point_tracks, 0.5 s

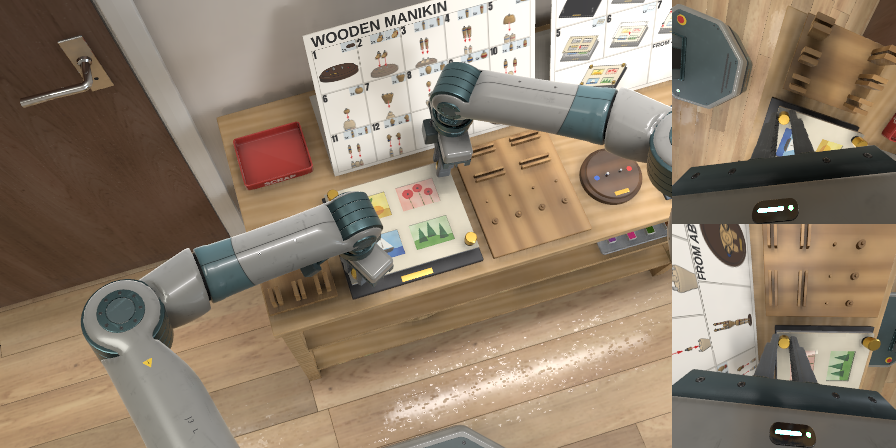R 201 -114 1289, 5 35 93, 15 92 -35, 21. L 38 86 1223, 5 35 94, -70 -66 28, 21. Base. Camera 1233, -5 -35 -94
0: (447.5, 132.9, 1.177)
1: (438.5, 153.4, 1.297)
2: (443.0, 172.7, 1.282)
10: (354.3, 250.0, 1.110)
11: (348.1, 263.0, 1.228)
12: (364.1, 278.5, 1.217)
base: (0.000, 0.000, 0.000)

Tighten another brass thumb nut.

0: (447.2, 132.9, 1.177)
1: (439.4, 158.3, 1.293)
2: (441.5, 167.7, 1.286)
10: (354.3, 250.5, 1.110)
11: (353.3, 266.3, 1.226)
12: (359.2, 275.4, 1.219)
base: (0.000, 0.000, 0.001)
